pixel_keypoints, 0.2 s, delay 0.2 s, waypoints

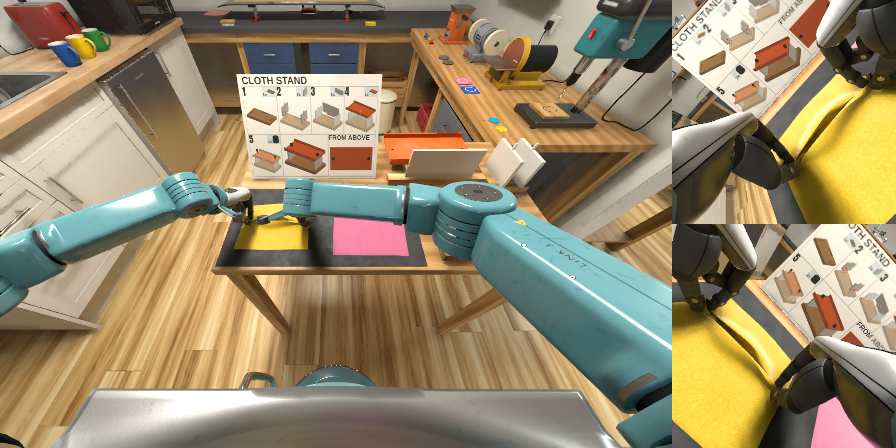R -91 -10 639, 0 61 80, -10 -79 60, 0, tips 15 37 123, 17 52 123, 7 45 63. L -250 -17 644, 1 60 80, -15 79 -60, 0, tips 15 -36 124, 17 -51 123, 6 -45 63. Base. Head 0 53. Camera 520, 0 -60 -80

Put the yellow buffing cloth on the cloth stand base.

R461444485467494487467486488t502510497i501495498m500500500 L396439485410491487413483488t502487496i501507497m500500501 B500499500
